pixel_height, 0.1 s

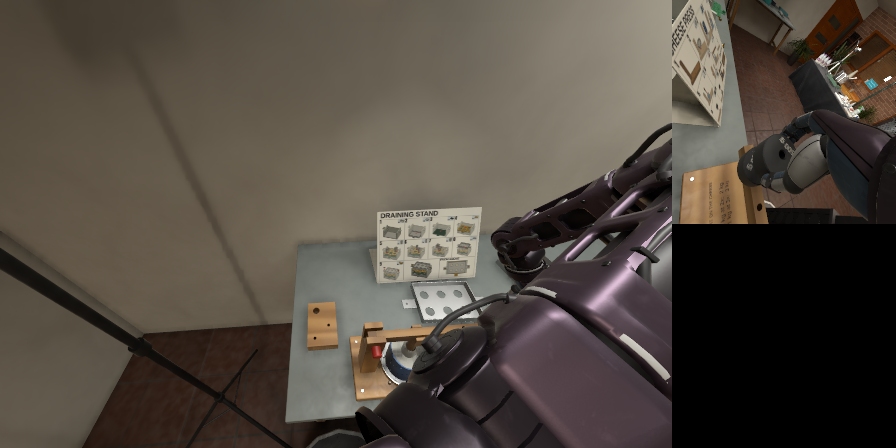R 427 486 248, 0 100 0, 75 0 -66, 48, tips 14 9 105, 20 69 105, 5 69 106, -8 36 47, -18 35 42. Base. Head -38 42. Camera 813, 0 67 74, 100 0 0

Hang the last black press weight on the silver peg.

R522309322500500500485t502534491i498483498m501481495r500499501l500500500 B500500500 E500500
